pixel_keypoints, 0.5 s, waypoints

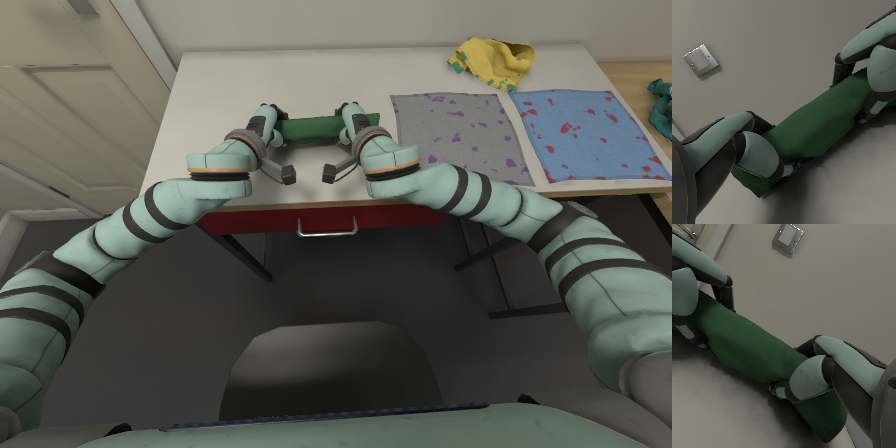R 4 -185 493, -34 -9 94, -3 -99 -11, 10, tips 13 29 105, 17 52 105, 4 50 105. L -97 -181 489, 28 -11 95, 3 99 11, 11, tips 14 -27 104, 18 -49 106, 3 -51 106. Base. Head -3 52. Camera 1243, 1 -41 -91

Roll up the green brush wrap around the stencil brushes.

R528331501501368500501353502t500504499i500496499m500498499 L415334502451370501451355503t499495499i499506498m500504499 B500500500
